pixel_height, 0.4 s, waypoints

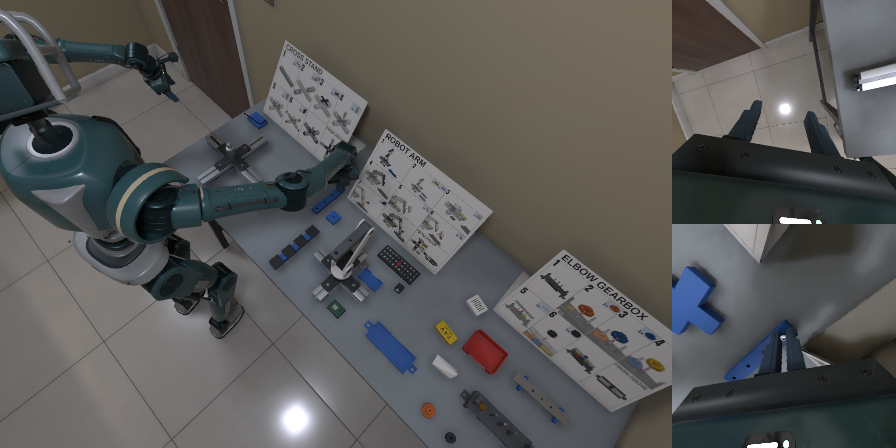R 75 1132 731, -1 100 1, 97 1 24, 8. L -548 990 1041, 15 94 31, 30 26 -92, 60. Base. Camera 1158, 5 89 45, 100 -5 0

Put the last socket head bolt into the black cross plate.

R337180062500497500492 L172090169 B500500500
